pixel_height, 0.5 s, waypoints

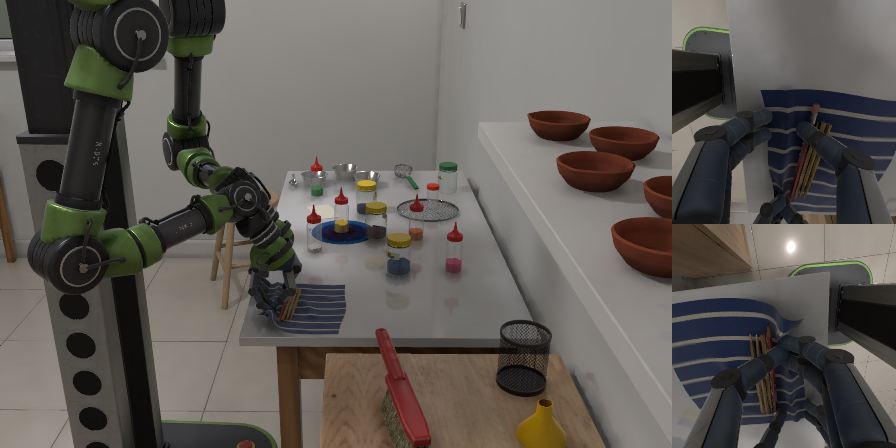R -140 696 1291, -5 100 0, -100 -5 5, 0, tips 0 -5 143, 12 5 145, -12 3 144. L -142 707 1411, 1 100 0, 100 -1 -5, 27, tips 0 22 145, 12 -21 147, -12 -21 146. Base. Camera 728, 0 37 93, 100 1 0

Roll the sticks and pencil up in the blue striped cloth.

R271304033500500500500t500506497i500494497m500496497 L275286013500500500501t500500500i500500500m500500500 B500500500
